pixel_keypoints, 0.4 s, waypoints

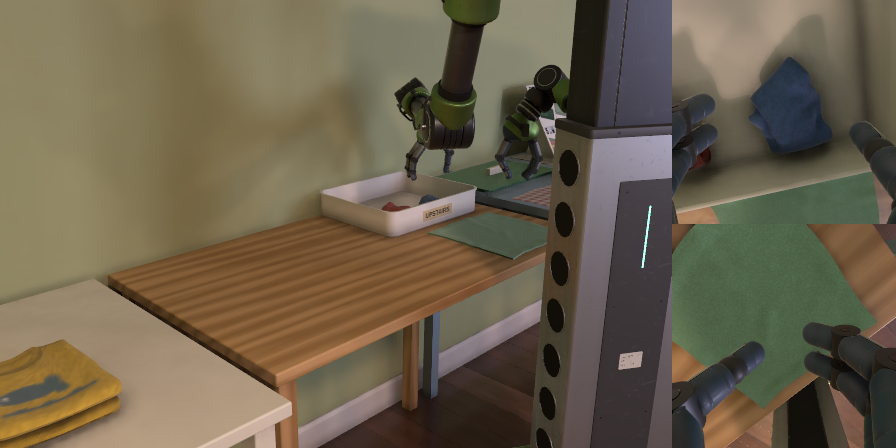R 465 -131 1782, 1 95 31, 100 -2 3, 27, tips 0 -22 146, 12 21 146, -12 21 146. L 263 -150 1960, -2 89 45, 91 -17 38, 95, tips 0 56 146, 12 -55 147, -12 -55 147. Base. Camera 589, -1 -95 -31

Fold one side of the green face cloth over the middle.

R711360503696429505717429502t500500500i500500500m500500500 L586363477601425472559409508t500501500i500500500m500499500 B500500500
